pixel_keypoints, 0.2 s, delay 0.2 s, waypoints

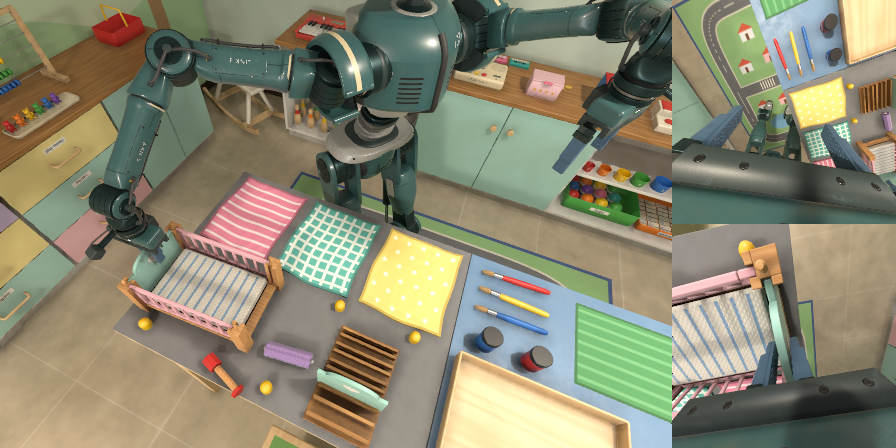R -441 77 834, -4 58 82, -94 -30 16, 18. L 450 -129 629, -4 59 81, -84 43 -35, 110. Base. Camera 846, 4 -59 -81

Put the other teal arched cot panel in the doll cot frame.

R298503498327549498311540499 L790308500 B500500500
